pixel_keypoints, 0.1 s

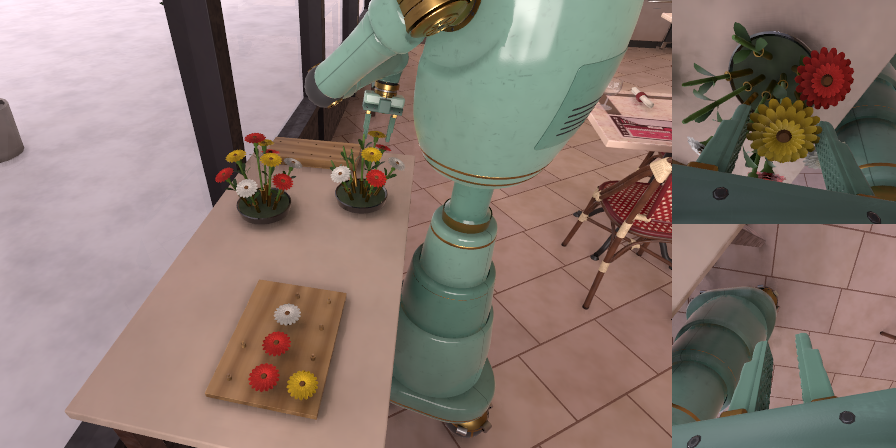R 410 -369 1312, 0 77 63, 69 -46 56, 22. L 119 -259 1183, -15 86 48, 99 13 7, 56. Base. Camera 1551, 0 -77 -63

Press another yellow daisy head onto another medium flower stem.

R632275500 L547309504550373503528368504 B500500500
